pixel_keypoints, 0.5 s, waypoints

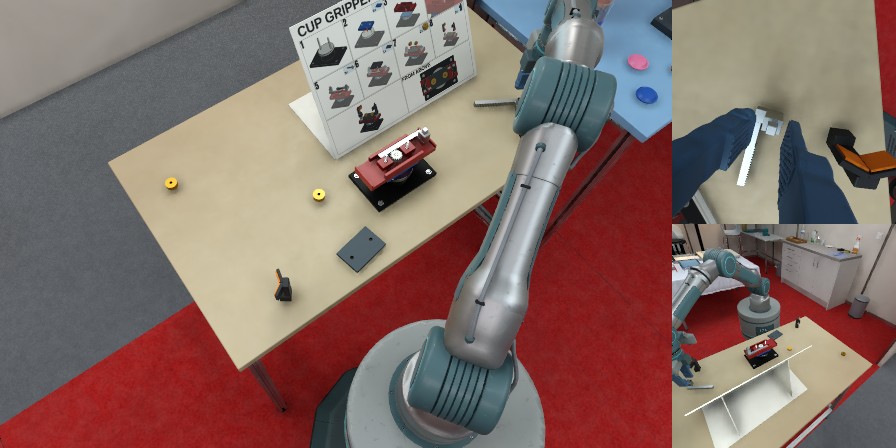R 428 -282 1190, 0 45 89, 7 89 -45, 28. Base. Camera 991, 0 -45 -89

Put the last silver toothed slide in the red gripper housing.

R703267523 B500500500
